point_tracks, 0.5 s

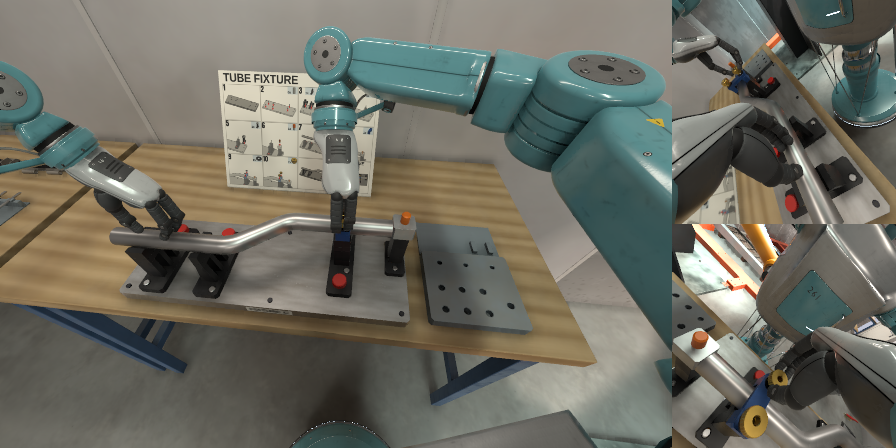R 13 -13 428, 1 66 75, -2 75 -66, 19, tips 15 29 124, 21 64 125, 4 63 125. L -316 8 435, -17 65 74, -99 -13 -11, 30, tips 15 -24 125, 24 -69 125, 7 -70 125. Base. Camera 1338, 0 -67 -74
0: (343.8, 154.0, 0.337)
1: (342.5, 207.1, 0.441)
2: (342.5, 224.2, 0.415)
3: (0.015, 0.029, 0.124)
4: (0.021, 0.064, 0.125)
5: (0.004, 0.063, 0.125)
10: (118.2, 171.2, 0.346)
11: (134.8, 225.6, 0.432)
12: (166.0, 229.4, 0.437)
13: (0.015, -0.024, 0.125)
14: (0.024, -0.069, 0.125)
15: (0.007, -0.070, 0.125)
base: (0.000, 0.000, 0.000)

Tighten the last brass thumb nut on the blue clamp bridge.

0: (343.6, 153.5, 0.338)
1: (348.7, 212.1, 0.433)
2: (336.2, 217.5, 0.425)
3: (0.016, 0.041, 0.121)
4: (0.021, 0.055, 0.123)
5: (0.005, 0.059, 0.124)
10: (120.9, 173.6, 0.350)
11: (135.5, 226.9, 0.436)
12: (167.6, 230.9, 0.442)
14: (0.024, -0.072, 0.126)
15: (0.007, -0.070, 0.126)
